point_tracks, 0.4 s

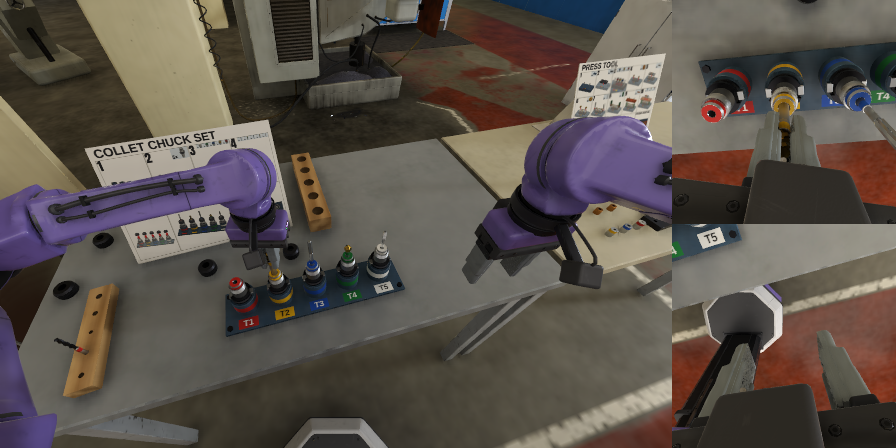R 247 71 426, 0 66 76, 98 -15 13, 59. L -131 72 533, 0 66 76, 100 1 -1, 11. Base. Head 0 49. Camera 1471, 0 -66 -75
0: (532.0, 217.2, 0.335)
1: (467.3, 272.0, 0.421)
2: (512.4, 263.7, 0.431)
10: (255.7, 218.8, 0.443)
11: (276.8, 259.0, 0.533)
12: (261.4, 258.9, 0.533)
base: (0.000, 0.000, 0.000)
head: (-0.001, 0.849)

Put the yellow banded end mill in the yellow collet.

0: (531.9, 217.2, 0.335)
1: (467.2, 272.1, 0.421)
2: (512.3, 263.7, 0.431)
10: (257.1, 222.3, 0.451)
11: (275.1, 261.3, 0.541)
12: (265.2, 261.2, 0.542)
